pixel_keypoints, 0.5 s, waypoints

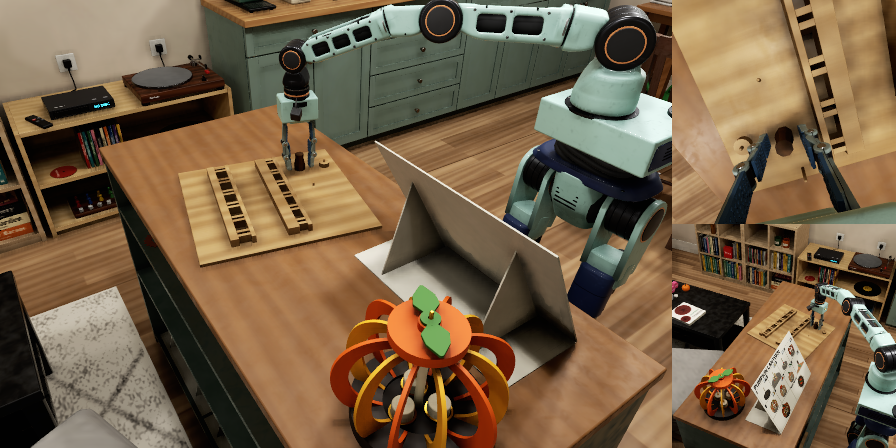R -98 -173 1419, 0 82 57, -96 16 -24, 49. Base. Camera 716, 0 -82 -58

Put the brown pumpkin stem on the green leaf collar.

R461341500466403496460404504
